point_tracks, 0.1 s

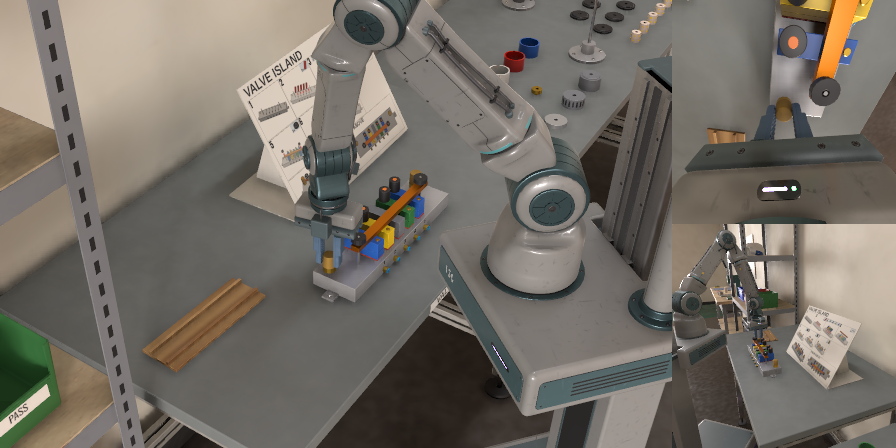R -13 60 1685, 0 79 62, 93 22 -29, 23. Base. Camera 1148, 0 -79 -62
0: (327.6, 202.9, 1.611)
1: (317.0, 253.6, 1.691)
2: (339.1, 259.1, 1.679)
base: (0.000, 0.000, 0.000)

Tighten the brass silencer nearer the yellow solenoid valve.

0: (327.7, 202.2, 1.611)
1: (324.0, 252.8, 1.691)
2: (331.0, 258.4, 1.679)
